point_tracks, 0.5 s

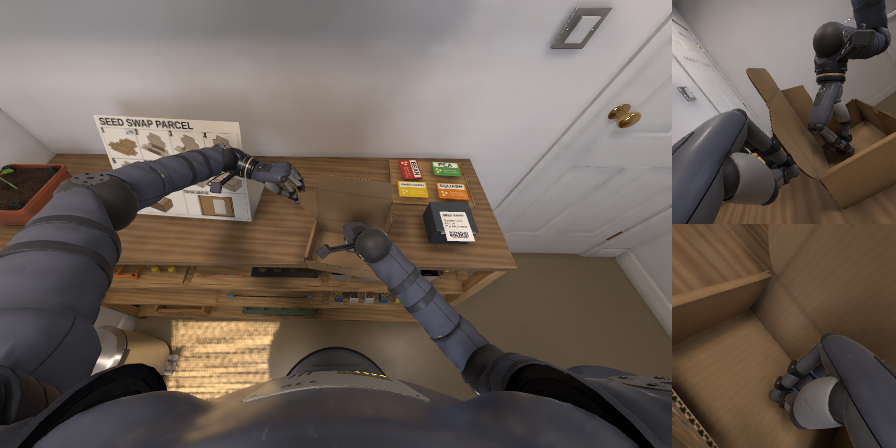R 43 74 710, 0 57 82, -17 -81 56, 0, tips 12 50 121, 21 47 124, 2 49 125, -12 51 122, -27 53 109. L -110 -71 676, 57 60 56, -79 21 58, 0, tips 13 -49 121, 21 -47 124, 5 -53 125, -13 -51 122, -28 -53 109. Base. Head 0 56. Camera 1467, 0 -56 -83
0: (351.9, 225.2, 0.612)
1: (350.1, 250.8, 0.704)
2: (348.7, 245.0, 0.716)
3: (0.012, 0.050, 0.121)
4: (0.021, 0.047, 0.124)
5: (0.002, 0.049, 0.125)
6: (-0.012, 0.051, 0.122)
7: (-0.027, 0.053, 0.109)
10: (265.3, 167.2, 0.608)
11: (293.9, 199.0, 0.682)
12: (298.8, 197.1, 0.670)
13: (0.013, -0.049, 0.121)
14: (0.021, -0.047, 0.124)
15: (0.005, -0.053, 0.125)
16: (-0.013, -0.051, 0.122)
17: (-0.028, -0.053, 0.109)
base: (0.000, 0.000, 0.000)
head: (0.001, 0.976)

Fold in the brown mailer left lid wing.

0: (351.6, 227.8, 0.621)
1: (349.9, 252.7, 0.714)
2: (348.5, 246.9, 0.726)
3: (0.021, 0.078, 0.102)
4: (0.019, 0.029, 0.114)
5: (0.005, 0.039, 0.119)
10: (265.3, 167.3, 0.608)
11: (293.9, 199.0, 0.682)
12: (298.8, 197.1, 0.670)
13: (0.021, -0.079, 0.102)
14: (0.019, -0.028, 0.114)
15: (0.005, -0.041, 0.119)
17: (-0.028, -0.054, 0.109)
